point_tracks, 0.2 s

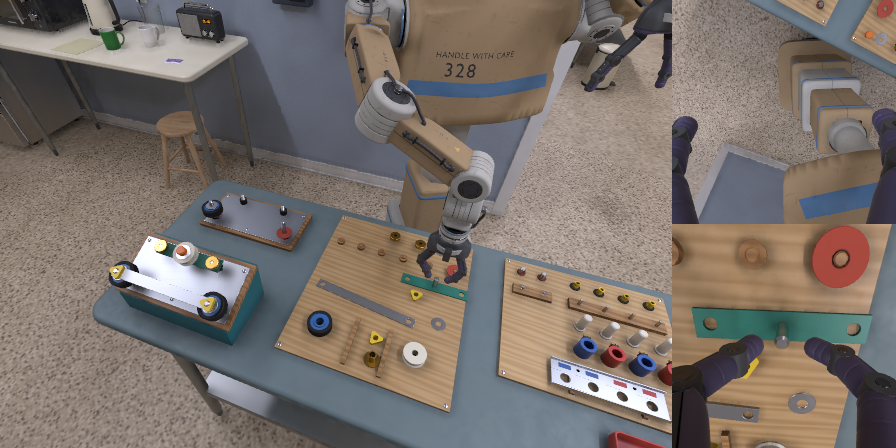R 249 126 883, 0 70 71, 94 25 -24, 30, tips 0 -24 146, 0 23 147. L 575 -279 717, 0 70 71, -99 8 -8, 126, tips 0 75 146, 0 -74 147. Base. Camera 1653, 0 -70 -71
0: (448.7, 242.2, 0.798)
1: (427.2, 271.9, 0.889)
2: (447.9, 277.9, 0.877)
3: (0.000, -0.024, 0.146)
4: (0.000, 0.023, 0.147)
10: (666.1, 14.3, 0.631)
11: (591.8, 83.6, 0.711)
12: (660.4, 80.1, 0.723)
13: (0.000, 0.075, 0.146)
14: (0.000, -0.074, 0.147)
base: (0.000, 0.000, 0.000)

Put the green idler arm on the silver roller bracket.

0: (447.5, 245.5, 0.806)
1: (426.4, 274.7, 0.898)
2: (446.7, 280.6, 0.886)
3: (0.000, -0.024, 0.147)
10: (666.0, 14.3, 0.631)
11: (591.8, 83.6, 0.711)
12: (660.4, 80.1, 0.723)
